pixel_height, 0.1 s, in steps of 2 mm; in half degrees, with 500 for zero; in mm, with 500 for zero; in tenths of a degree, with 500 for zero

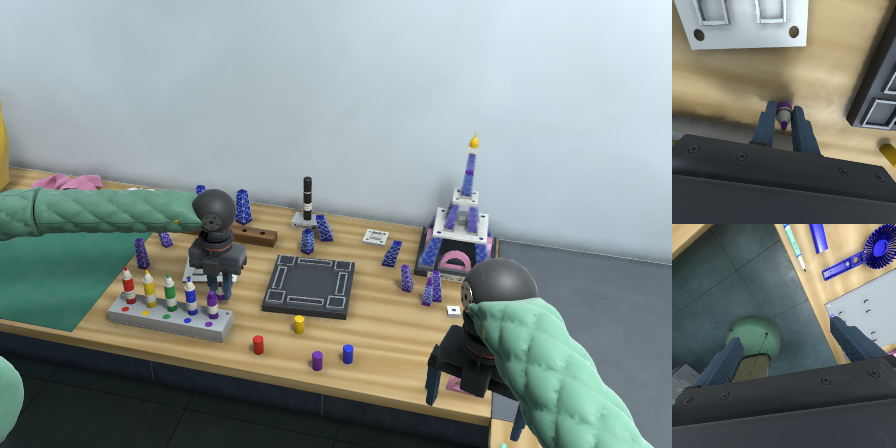R 209 718 624, 0 100 0, 88 0 -48, 110. L -222 935 1130, 0 100 0, 97 0 -23, 20. Base. Camera 1767, 2 55 83, 100 -3 0

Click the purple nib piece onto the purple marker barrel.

R472411524 L218277435500500500480 B500500500
